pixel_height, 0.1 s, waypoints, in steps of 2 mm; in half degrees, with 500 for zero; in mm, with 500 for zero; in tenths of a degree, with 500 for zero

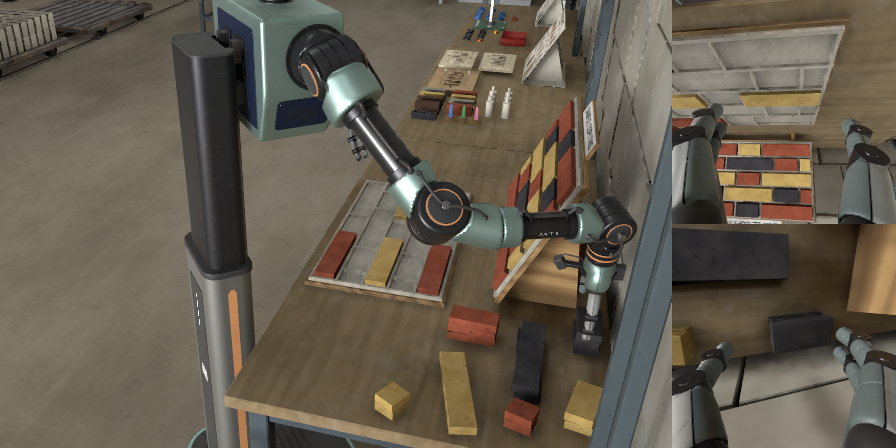R 510 825 1153, 6 98 20, 29 -21 93, 113, tips 0 -66 145, 12 65 147, -12 65 147. L 101 758 1857, 49 85 -21, 39 0 92, 126, tips 0 75 145, 12 -74 147, -12 -74 147. Base. Camera 1791, 0 48 88, 100 0 0

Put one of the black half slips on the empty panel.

R588311480494501502499t500500501i500500500m500500500 L369144517 B500500500
